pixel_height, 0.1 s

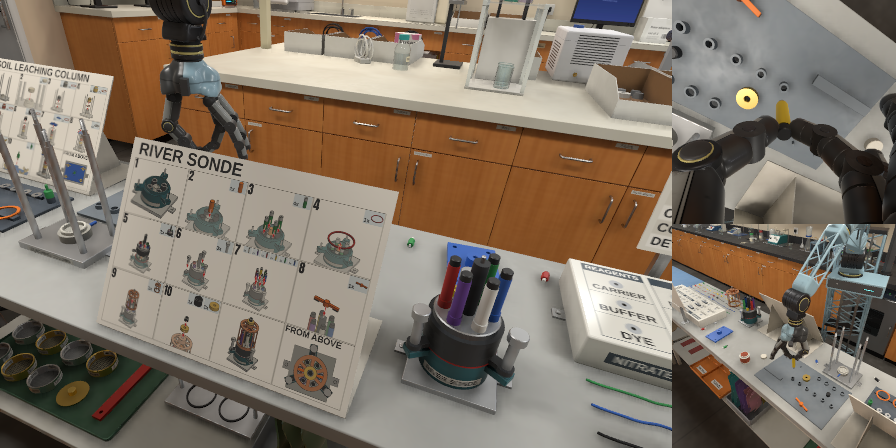R -279 307 816, 0 100 1, 99 0 12, 8, tips 0 -17 175, 30 96 176, 0 14 178, -30 94 176. Base. Camera 480, 3 51 86, 100 -6 0

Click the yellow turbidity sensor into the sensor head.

R198143176500500500492t500523489i500500500m500465480r500500500 B500500500
